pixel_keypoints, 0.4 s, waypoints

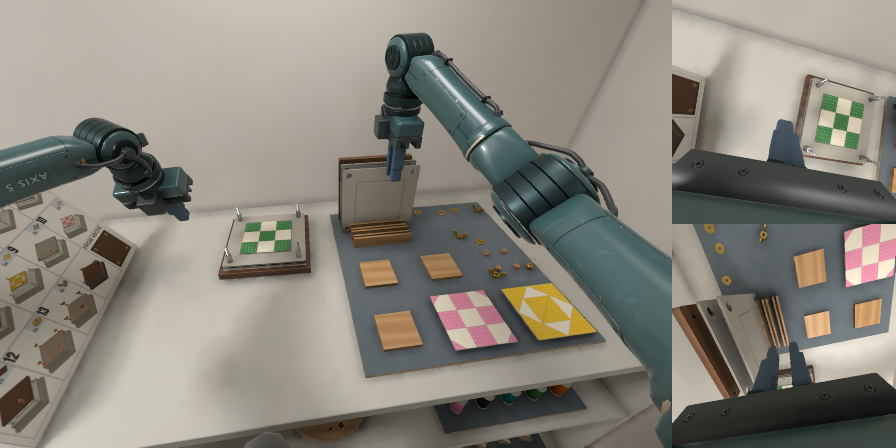R 117 -105 604, 0 79 61, 14 61 -78, 16. L -316 -20 609, 4 45 89, 99 -13 2, 0. Base. Head -12 38. Camera 496, 0 -79 -61

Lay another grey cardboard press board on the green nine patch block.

R586334489573418490578431489 L334424532371475525362476527 B499495535 E500500
